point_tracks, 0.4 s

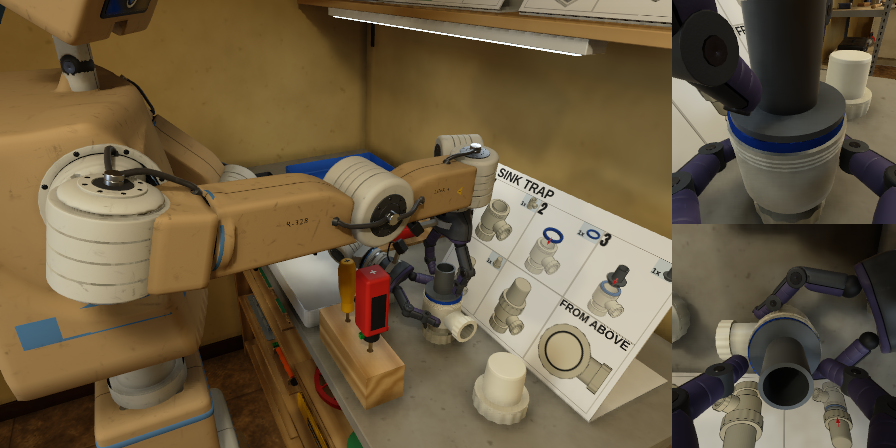R 199 98 863, 2 88 47, -41 -42 81, 56, tips 0 -37 146, 0 36 146. L 205 161 897, 77 50 -40, -61 38 -70, 62, tips 0 42 146, 0 -36 146. Base. Camera 624, -1 -88 -47
0: (450.4, 218.4, 0.806)
1: (456.8, 287.6, 0.832)
2: (432.1, 266.2, 0.894)
3: (0.000, -0.037, 0.146)
4: (0.000, 0.036, 0.146)
10: (391.3, 273.8, 0.945)
11: (433.0, 318.9, 0.869)
12: (452.2, 297.3, 0.926)
13: (0.000, 0.042, 0.146)
14: (0.000, -0.036, 0.146)
base: (0.000, 0.000, 0.000)

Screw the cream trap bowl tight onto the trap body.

0: (451.5, 202.3, 0.791)
1: (461.1, 275.9, 0.810)
2: (430.0, 250.3, 0.886)
3: (0.000, -0.046, 0.146)
4: (0.000, 0.045, 0.146)
10: (391.4, 273.7, 0.945)
11: (434.9, 316.9, 0.874)
12: (450.6, 299.2, 0.920)
13: (0.000, 0.009, 0.138)
14: (0.000, 0.010, 0.128)
